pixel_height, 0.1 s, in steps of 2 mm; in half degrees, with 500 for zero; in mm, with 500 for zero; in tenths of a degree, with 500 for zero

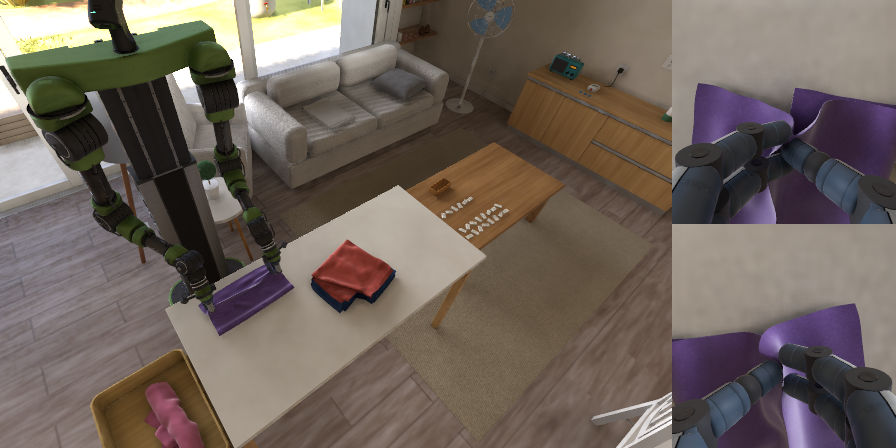R -438 1312 700, -1 100 1, -59 -1 81, 0, tips 0 -10 145, 12 5 147, -12 5 147. L -205 1313 887, 0 100 1, 69 1 -72, 0, tips 0 7 143, 12 -4 146, -12 1 145. Base. Camera 2140, 4 75 66, 100 -5 0

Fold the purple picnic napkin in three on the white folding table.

R210306420499501499500t500516493i500487494m500488495 L273269419500499500500t500490495i500510495m500507496 B500500500
